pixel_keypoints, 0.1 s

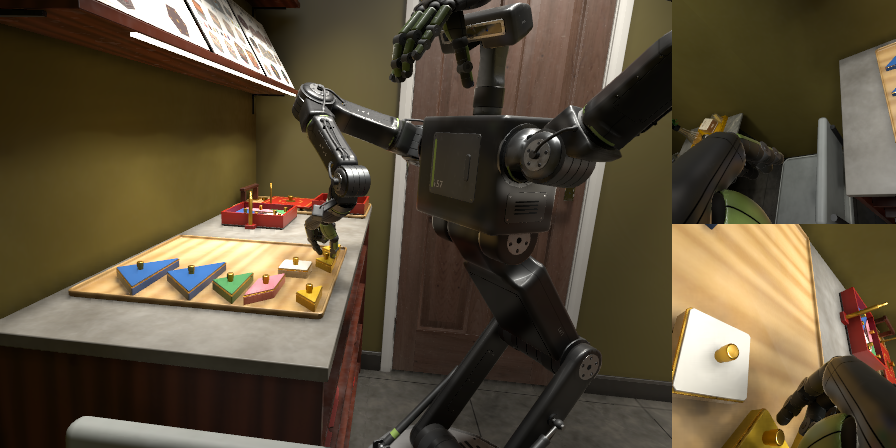R -25 70 1039, 17 86 47, -79 -17 59, 14, tips 15 27 124, 15 67 126, 6 44 74, -10 40 66, -21 39 60. L 138 -208 600, -4 98 22, 93 -4 38, 96, tips 15 12 123, 21 -106 124, 4 -106 125, -13 -107 122, -28 -104 102. Base. Camera 1196, 4 -98 -22

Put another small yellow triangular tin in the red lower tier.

R480477500493542502485539498t500502500i500497500m500500500r500500499l500500500 L604143499629284499561273499 B500500500
